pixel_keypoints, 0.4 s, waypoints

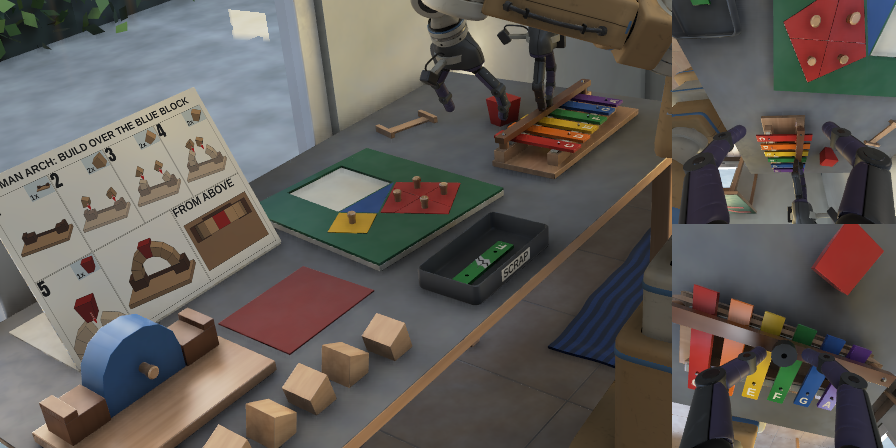R 408 -246 1804, 13 88 46, 41 -47 78, 41, tips 0 -29 146, 0 29 146. L 234 -194 1555, 36 69 63, -74 -20 64, 89, tips 0 53 146, 0 -53 147. Base. Camera 749, -13 -88 -46

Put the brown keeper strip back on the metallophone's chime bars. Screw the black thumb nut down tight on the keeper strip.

R705222501717317498695304502t500500500i500501500 L617240500609321501666333499t500500500i500500500
